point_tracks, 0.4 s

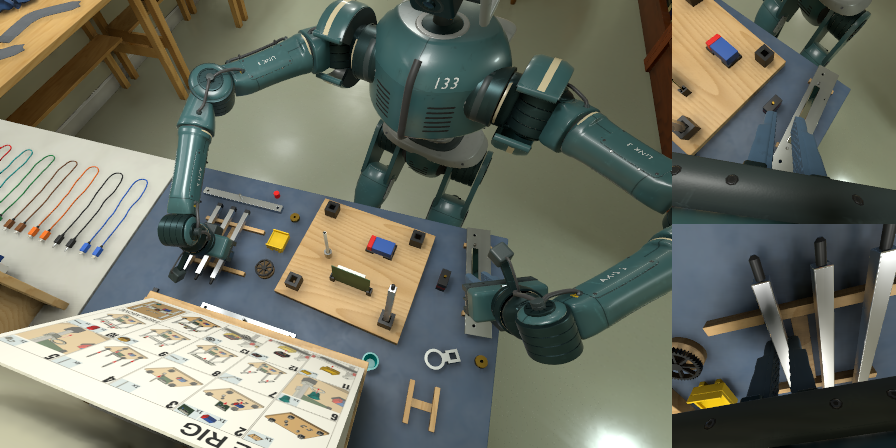R -272 71 891, 14 28 95, -95 -23 21, 11. L 255 100 646, -2 -15 99, 99 -12 0, 17. Base. Camera 805, -6 -51 -86
0: (201.0, 240.5, 0.777)
1: (230.5, 253.5, 0.888)
2: (219.2, 250.3, 0.895)
10: (511.0, 303.6, 0.528)
11: (487.8, 277.5, 0.646)
12: (467.2, 279.9, 0.646)
base: (0.000, 0.000, 0.000)

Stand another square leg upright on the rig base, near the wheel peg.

0: (196.3, 234.3, 0.754)
1: (227.3, 248.8, 0.864)
2: (219.7, 247.4, 0.869)
10: (511.1, 303.6, 0.527)
11: (487.9, 277.5, 0.646)
12: (467.3, 279.9, 0.646)
